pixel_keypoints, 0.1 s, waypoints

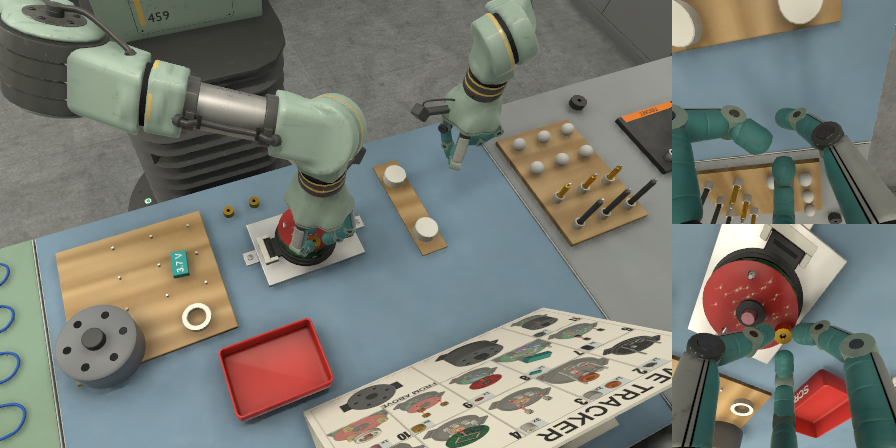R -31 19 739, -8 51 86, 43 79 -43, 18, tips 0 -18 146, 15 8 146, -14 9 145. L 204 -124 840, -8 51 86, -69 -65 32, 9, tips 0 0 147, 16 -10 108, -16 -10 109. Base. Camera 721, 8 -51 -86

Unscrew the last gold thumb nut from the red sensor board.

R482450499487502501470531497t500499500i501502500m497501501 L638320500608384501622402499t500500500i500500500m500500501 B500500500
